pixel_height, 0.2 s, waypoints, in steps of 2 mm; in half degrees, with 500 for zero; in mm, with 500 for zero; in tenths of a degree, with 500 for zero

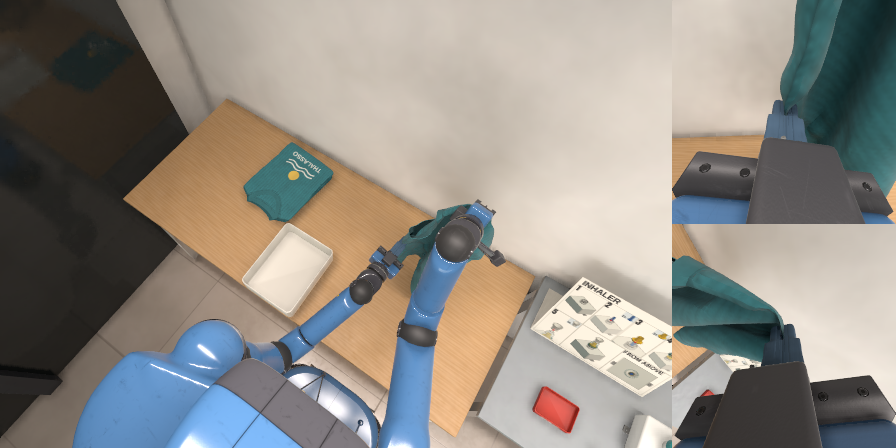R 352 859 426, 53 60 60, 40 -80 45, 3. L 214 1185 482, 65 8 76, 75 14 -65, 3. Base. Camera 2388, 0 91 42, 100 0 0

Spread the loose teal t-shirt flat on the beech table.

R486216766502499498497 L397237614508501513498 B500500500
